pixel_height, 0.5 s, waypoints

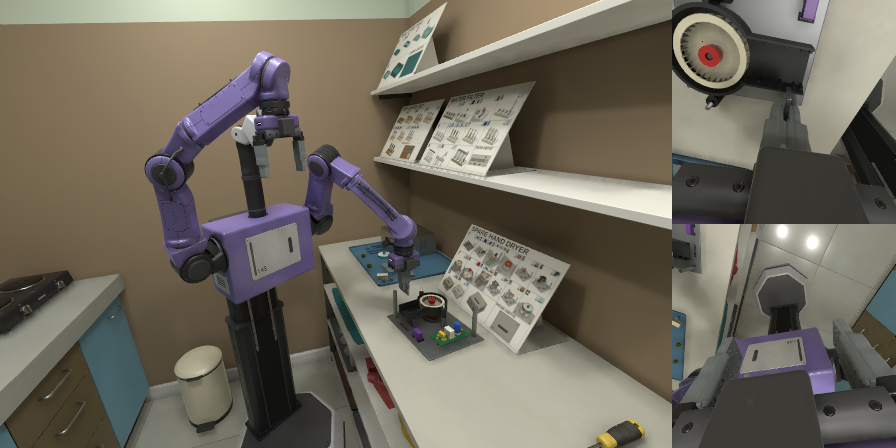R -134 84 742, 1 100 0, -71 0 -70, 94. L 191 533 932, 0 100 0, -94 1 -35, 4. Base. Camera 682, -2 30 95, 100 8 0

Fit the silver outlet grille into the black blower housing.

R283168598 L404297121499499500497 B500500500
